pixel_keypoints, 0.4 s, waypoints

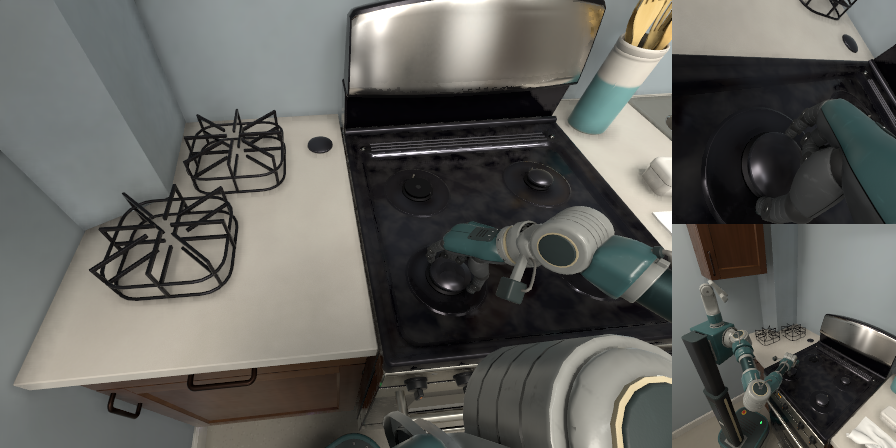R 214 90 605, 0 62 79, -71 -55 43, 49, tips 15 4 124, 14 90 125, 6 45 63, -10 43 56, -22 42 51. Base. Head -31 52. Camera 555, 0 -61 -79

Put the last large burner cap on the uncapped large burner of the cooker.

R634514501632591497596552504t500493500i501507500m500499505r500498504l501498503 B500500500
